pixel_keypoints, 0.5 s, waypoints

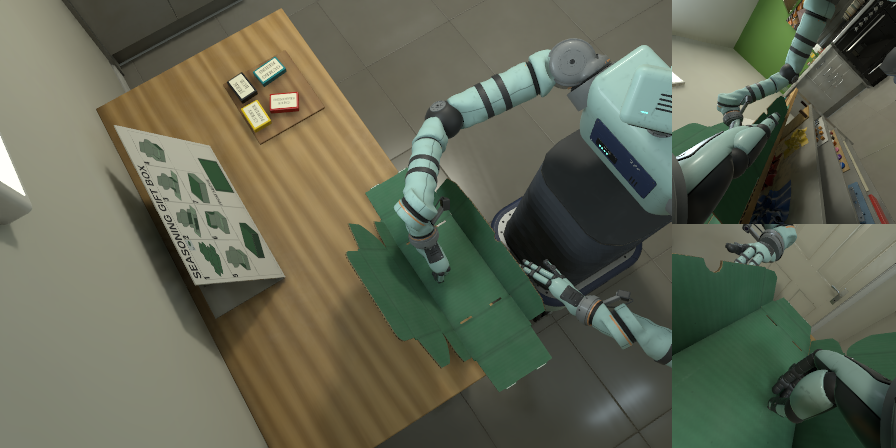R 235 104 1319, 8 33 94, 42 84 -33, 4, tips 13 31 104, 18 47 105, 3 48 105. L 478 146 1300, -24 6 97, 74 65 14, 23, tips 47 -87 62, 23 -118 85, 4 -129 86. Base. Camera 2190, -9 -33 -94

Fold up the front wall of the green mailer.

R602545511594558511601574509t504496502i500502501m500501500 L710603487689612488674589490t500500500i500498497 B500500500
